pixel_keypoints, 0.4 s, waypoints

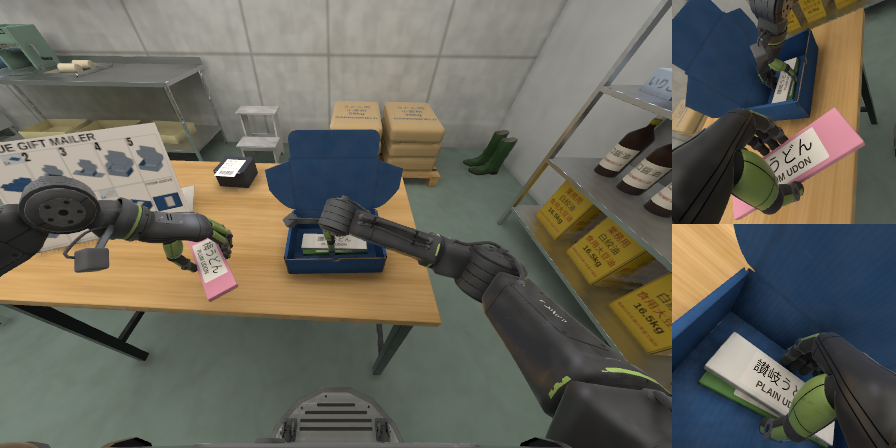R -12 49 661, 0 70 71, -1 -71 70, 70, tips 15 4 124, 21 89 125, 4 89 125, -12 90 121, -27 90 109. L -269 76 470, 1 70 72, -82 41 -40, 48, tips 15 -18 124, 20 -82 126, 4 -82 124, -12 -82 121, -27 -78 110. Base. Head 0 46. Camera 540, 0 -70 -72

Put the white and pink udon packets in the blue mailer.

R498446400499517414498485412t500501500i500499500m500499500r500499500l500501499 L343491499358561506385543494t503459484i500526495m500516496r500503500l500500500 B500500500
